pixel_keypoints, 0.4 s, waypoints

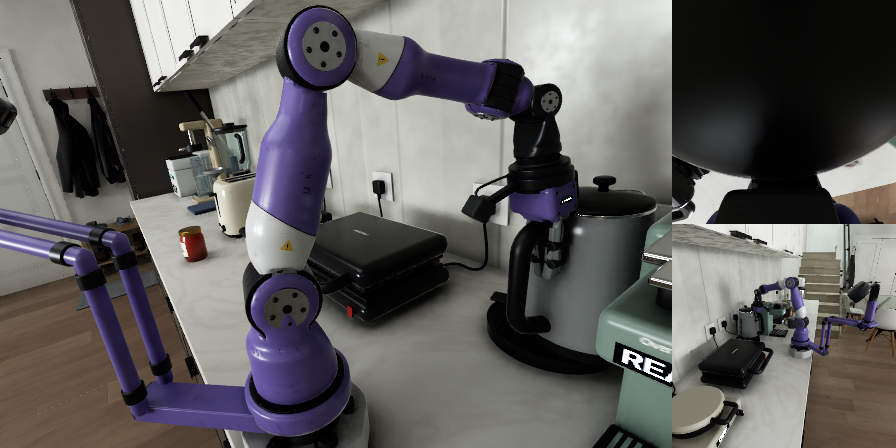R 275 56 452, 27 92 30, 34 20 -92, 5. Camera 1290, -12 -94 -31

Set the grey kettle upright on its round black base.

R695429511698555508712562518
